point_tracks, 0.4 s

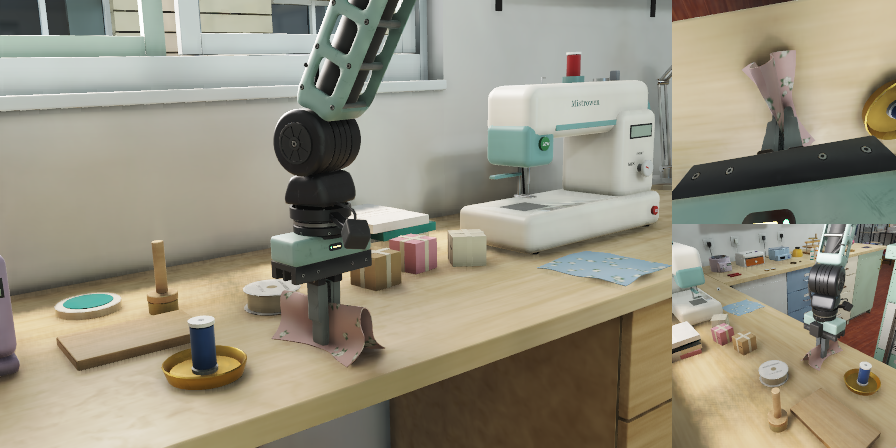R -12 126 797, 4 98 20, -77 16 -62, 3. Camera 293, -4 -98 -19
0: (320.4, 230.8, 0.774)
1: (332.2, 328.6, 0.805)
2: (316.9, 333.6, 0.790)

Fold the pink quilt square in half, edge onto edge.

0: (326.4, 210.8, 0.776)
1: (327.0, 313.1, 0.796)
2: (309.9, 315.1, 0.779)
